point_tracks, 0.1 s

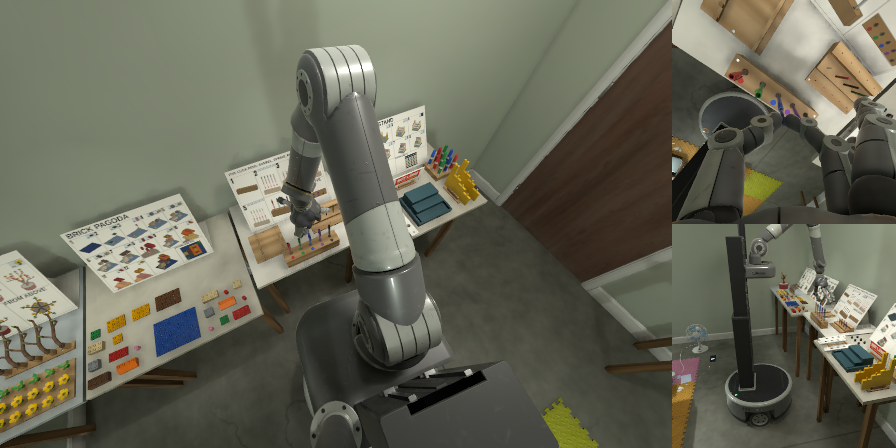R -110 13 1005, -1 44 90, 47 -79 39, 1, tips 0 -14 175, 30 99 175, 0 10 178, -30 106 172. Base. Head -20 58. Camera 1842, 0 -53 -85
0: (303.5, 211.6, 0.897)
1: (305.3, 228.4, 1.001)
2: (308.1, 224.2, 1.009)
3: (0.000, -0.014, 0.175)
4: (0.030, 0.099, 0.175)
5: (0.000, 0.010, 0.178)
6: (-0.030, 0.106, 0.172)
base: (0.000, 0.000, 0.000)
head: (-0.347, 1.013)

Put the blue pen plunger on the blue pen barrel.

0: (303.5, 211.8, 0.898)
1: (305.4, 228.5, 1.002)
2: (308.0, 224.4, 1.010)
3: (0.000, -0.009, 0.174)
5: (0.000, 0.003, 0.175)
6: (-0.030, 0.107, 0.171)
